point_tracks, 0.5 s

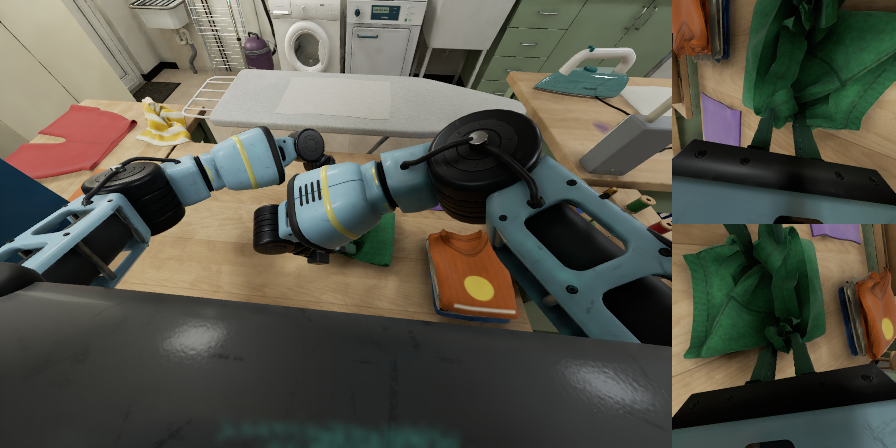R 24 62 542, 63 24 74, 78 -20 -60, 21. L 51 -48 610, 58 60 55, -77 20 60, 26. Base. Head 6 57. Camera 1330, 0 -54 -84
0: (309.4, 239.1, 0.454)
1: (338.2, 249.7, 0.555)
2: (351.9, 247.4, 0.530)
10: (327.3, 173.9, 0.544)
11: (347.0, 207.6, 0.624)
12: (360.9, 203.4, 0.596)
base: (0.000, 0.000, 0.000)
head: (0.099, 1.001)

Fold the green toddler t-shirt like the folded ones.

0: (307.5, 236.4, 0.443)
1: (335.0, 247.8, 0.547)
2: (350.8, 245.5, 0.520)
10: (327.1, 169.9, 0.535)
11: (345.7, 204.8, 0.617)
12: (360.1, 200.9, 0.590)
